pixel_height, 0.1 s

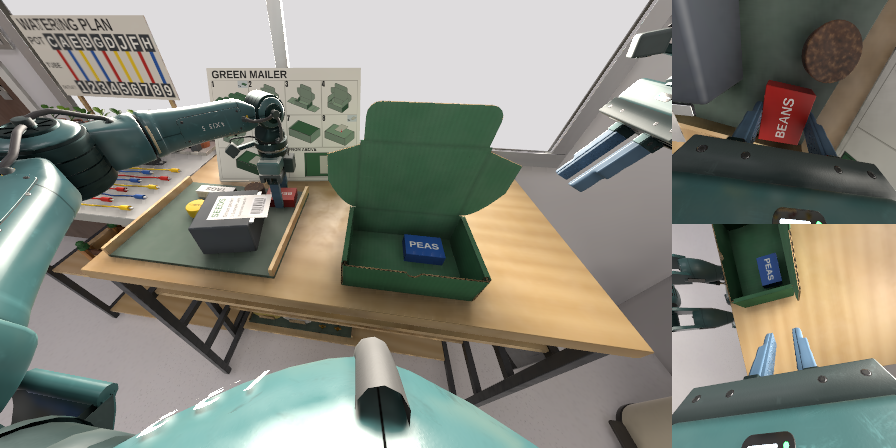R 361 177 296, -42 91 6, 15 0 99, 24. L -142 345 479, 0 100 0, 3 0 100, 54. Base. Head 8 43. Camera 370, 0 68 73, 100 0 0

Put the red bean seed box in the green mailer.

L280189042500500500487 B500500500 E499500
